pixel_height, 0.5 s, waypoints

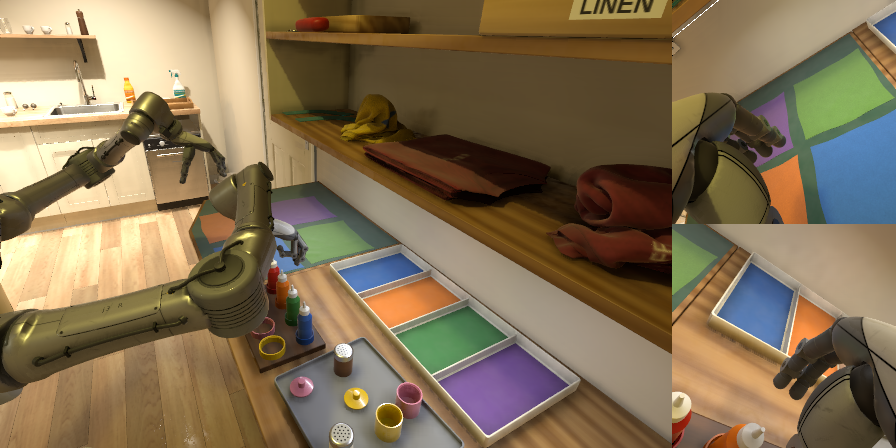R -133 535 817, 0 100 0, 95 0 32, 59, tips 12 13 134, 26 89 136, 7 88 135, -11 44 71. L -399 396 1069, 0 100 0, -78 0 -63, 104, tips 9 10 133, 25 -112 135, 7 -113 135, -11 -113 131. Base. Camera 699, 1 46 89, 100 -2 0

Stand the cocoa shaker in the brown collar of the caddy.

R285262167500503500506t499496500i500504500m500504500r500500500 L203175302
